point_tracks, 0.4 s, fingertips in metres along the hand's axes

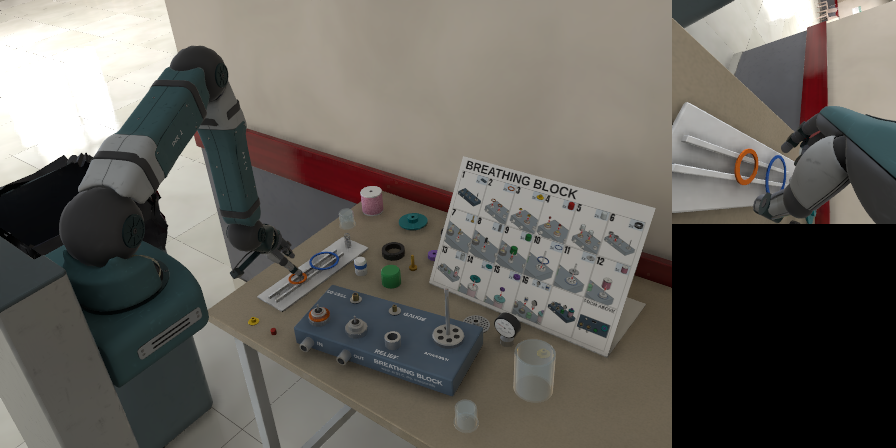R -100 91 1600, 61 58 55, -26 -50 82, 40, tips 15 9 124, 15 84 126, 6 44 74. Base. Camera 996, -12 -83 -54
0: (258.5, 232.5, 1.535)
1: (295.4, 268.6, 1.576)
2: (289.9, 254.7, 1.625)
3 thumb: (0.015, 0.009, 0.124)
4 index: (0.015, 0.084, 0.126)
5 middle: (0.006, 0.044, 0.074)
base: (0.000, 0.000, 0.000)

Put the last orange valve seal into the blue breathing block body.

0: (261.3, 245.9, 1.557)
1: (297.5, 281.2, 1.598)
2: (292.1, 267.0, 1.647)
5 middle: (0.006, 0.044, 0.073)
